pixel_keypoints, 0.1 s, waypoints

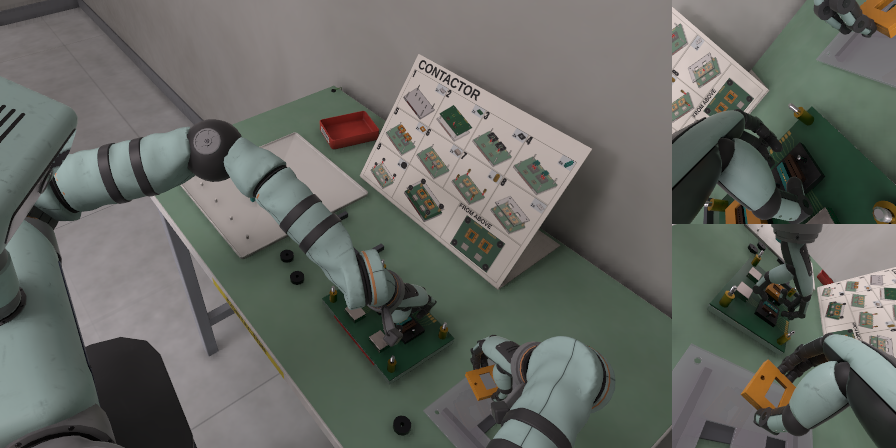R 228 234 781, 0 71 70, -28 -68 68, 39, tips 13 13 104, 18 64 105, 4 65 105. L 124 173 893, 0 71 70, -83 39 -40, 21, tips 14 -16 90, 14 -63 91, 5 -37 62. Base. Camera 1647, 0 -71 -70

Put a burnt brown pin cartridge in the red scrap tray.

R669664500657751506643711494t502521495i499487498m499493498 L578585506561660504581641507t500500500i500499500m500500500 B500499500
